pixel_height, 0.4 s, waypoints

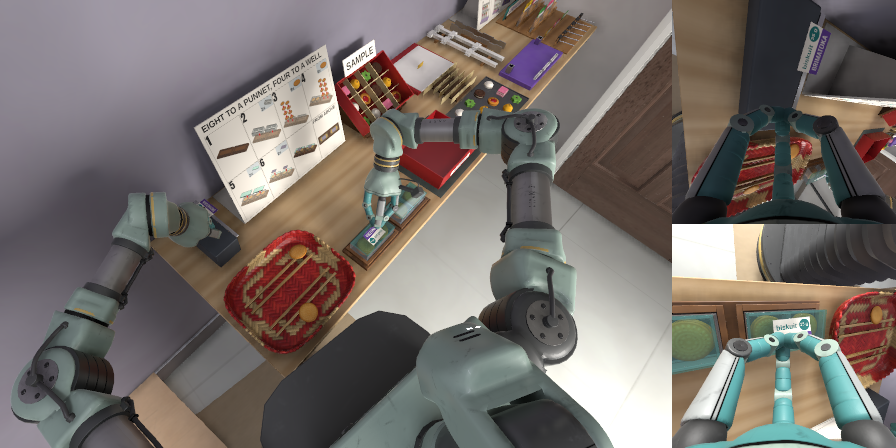R 145 804 508, -3 88 -48, -93 -20 -32, 0, tips 0 -6 145, 4 3 145, -8 3 147. L -262 773 459, 16 89 42, -15 -40 90, 0, tips 0 5 147, 6 -2 146, -3 -4 147. Base. Camera 873, 4 85 53, 100 -5 0

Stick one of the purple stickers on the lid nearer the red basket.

R377223067511500512517t500517489i481488484m526487480 L209228100500500500540t500472480i469516472m531520470 B500500500
